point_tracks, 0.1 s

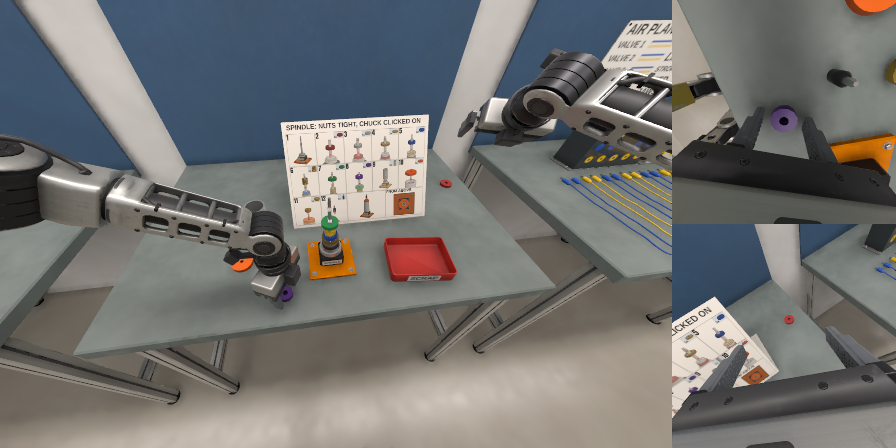R 349 -201 505, 22 -8 97, 96 22 -20, 110. L -121 161 531, 0 70 72, 32 -68 66, 54. Base. Head 0 46. Camera 509, 0 -70 -72
0: (520.7, 112.7, 0.388)
1: (459.0, 130.1, 0.518)
2: (522.2, 137.9, 0.492)
10: (274.2, 262.2, 0.445)
11: (291.0, 277.9, 0.555)
12: (276.4, 305.4, 0.506)
base: (0.000, 0.000, 0.000)
head: (-0.001, 0.802)

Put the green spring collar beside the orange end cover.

0: (520.8, 112.7, 0.388)
1: (459.0, 130.1, 0.518)
2: (522.3, 137.9, 0.492)
10: (273.9, 261.2, 0.442)
11: (290.7, 277.2, 0.553)
12: (276.1, 304.8, 0.504)
head: (-0.002, 0.801)
